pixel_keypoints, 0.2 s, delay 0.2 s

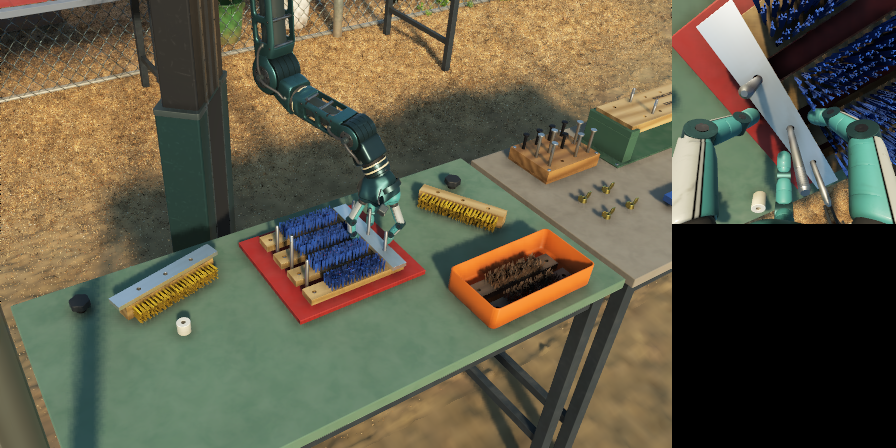R 82 16 1626, -11 81 57, -87 -36 33, 66, tips 0 -41 152, 35 20 153, -36 21 153. Base. Camera 1044, 4 -79 -61

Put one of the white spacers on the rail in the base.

R545399475553476477521459475t500501500i500500500m500500500 B500500500
